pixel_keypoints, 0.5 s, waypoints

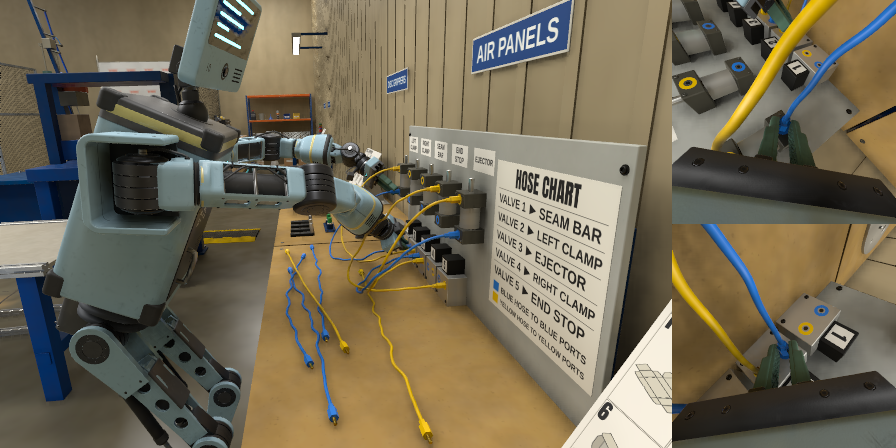R 219 68 1311, 60 41 68, -10 -81 57, 14. L 199 -121 1439, 69 63 -34, -4 50 86, 14. Base. Camera 466, -3 -97 -26

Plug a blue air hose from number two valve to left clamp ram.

R550508500571534503569527497 L533417500557449496558445505 B500500500
